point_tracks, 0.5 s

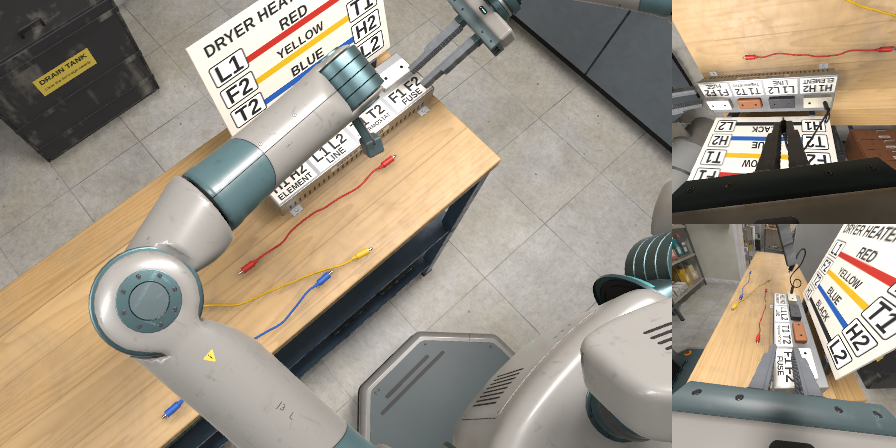R 163 -284 1054, -71 61 34, -54 -79 29, 28. L -31 -185 921, -17 -6 98, -73 68 -8, 11. Base. Camera 1008, 0 -34 -94
0: (471.1, 26.8, 1.012)
1: (428.0, 82.1, 1.047)
2: (413.4, 64.2, 1.060)
10: (327.8, 100.0, 0.803)
11: (309.7, 117.5, 0.920)
12: (323.2, 105.2, 0.923)
base: (0.000, 0.000, 0.000)

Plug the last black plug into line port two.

0: (471.1, 26.8, 1.012)
1: (428.0, 82.2, 1.047)
2: (413.4, 64.2, 1.060)
10: (349.0, 119.5, 0.890)
11: (320.8, 113.9, 0.996)
12: (330.2, 108.7, 0.999)
